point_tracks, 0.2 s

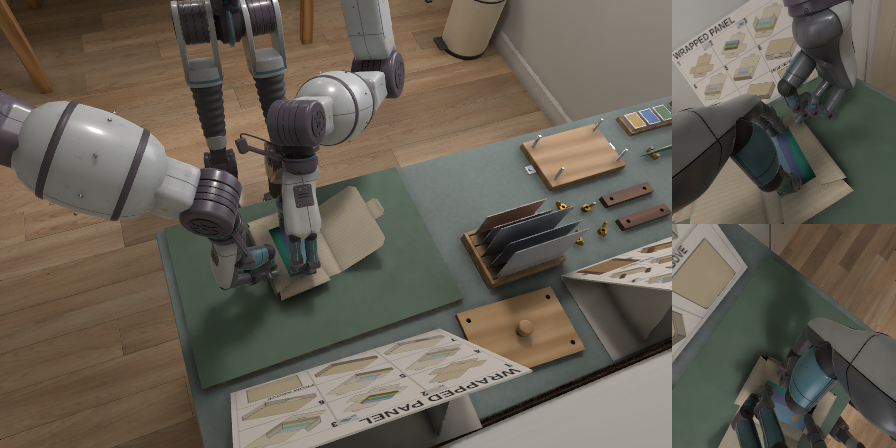R -125 91 954, 61 17 77, -69 59 42, 0, tips 30 54 100, 26 61 154, 9 55 93. L -89 41 989, -17 54 82, -33 -82 47, 84, tips 22 -6 153, 30 -109 154, 5 -113 154. Base. Camera 940, 8 -50 -86
0: (221.9, 263.6, 0.862)
1: (274.0, 267.1, 0.950)
2: (267.5, 272.8, 0.959)
3: (0.030, 0.054, 0.100)
4: (0.026, 0.061, 0.154)
5: (0.009, 0.055, 0.093)
10: (297.3, 209.5, 0.890)
11: (283.7, 222.1, 1.013)
12: (298.4, 265.5, 0.964)
13: (0.022, -0.006, 0.153)
14: (0.030, -0.109, 0.154)
15: (0.005, -0.113, 0.154)
base: (0.000, 0.000, 0.000)

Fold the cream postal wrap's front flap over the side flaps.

0: (221.9, 264.5, 0.864)
1: (273.7, 267.9, 0.953)
2: (267.2, 273.5, 0.961)
3: (0.030, 0.055, 0.099)
4: (0.023, 0.074, 0.156)
10: (297.4, 210.0, 0.890)
11: (283.4, 221.7, 1.015)
12: (298.6, 266.6, 0.964)
13: (0.021, -0.002, 0.153)
15: (0.006, -0.114, 0.154)
